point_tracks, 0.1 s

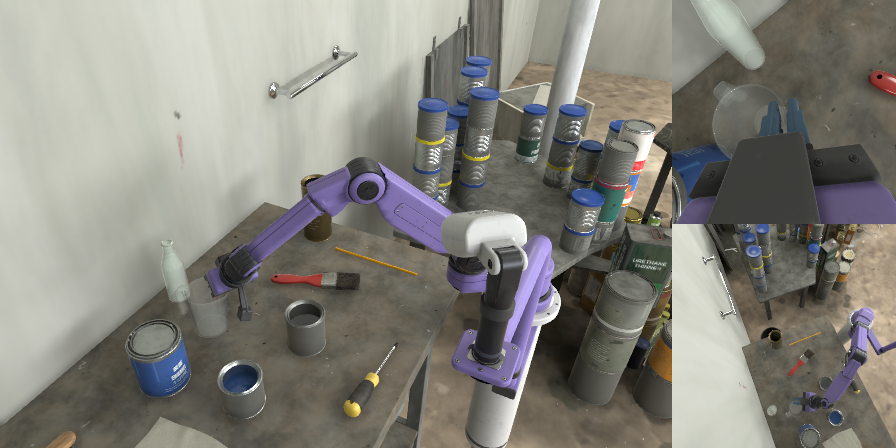R -255 142 1200, -39 34 86, 82 -30 49, 12. Camera 902, -2 -81 -58
0: (232.9, 272.5, 1.098)
1: (213.9, 289.1, 1.192)
2: (227.1, 284.0, 1.208)

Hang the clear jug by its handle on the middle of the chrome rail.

0: (233.1, 272.6, 1.098)
1: (216.5, 288.2, 1.195)
2: (224.8, 284.9, 1.205)
